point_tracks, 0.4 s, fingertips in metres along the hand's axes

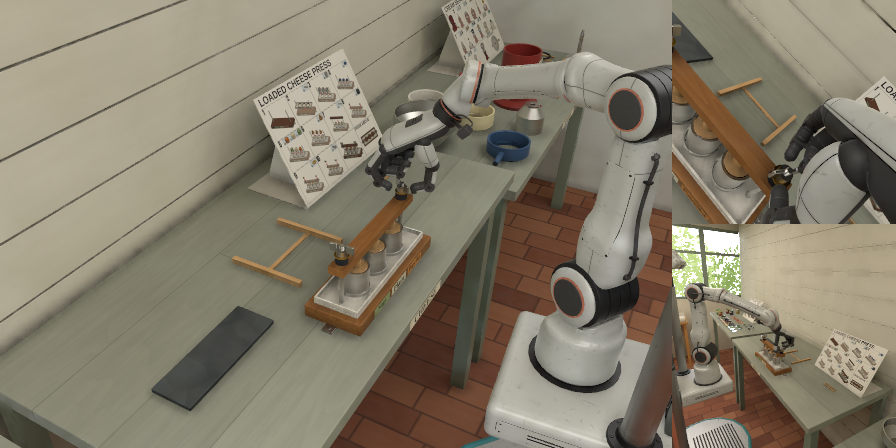R 144 -72 1493, -2 83 56, -98 -12 15, 21, tips 24 36 155, 24 96 156, 9 62 105, -14 57 94, -30 56 84. Camera 1772, 0 -83 -56
0: (403.9, 141.9, 1.426)
1: (409.1, 191.5, 1.490)
2: (390.6, 189.4, 1.496)
3 thumb: (0.024, 0.036, 0.155)
4 index: (0.024, 0.096, 0.156)
5 middle: (0.009, 0.062, 0.105)
6 ring: (-0.014, 0.057, 0.094)
7 little: (-0.030, 0.056, 0.084)

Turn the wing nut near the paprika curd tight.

0: (403.3, 141.7, 1.425)
1: (408.6, 191.2, 1.490)
2: (390.1, 189.1, 1.496)
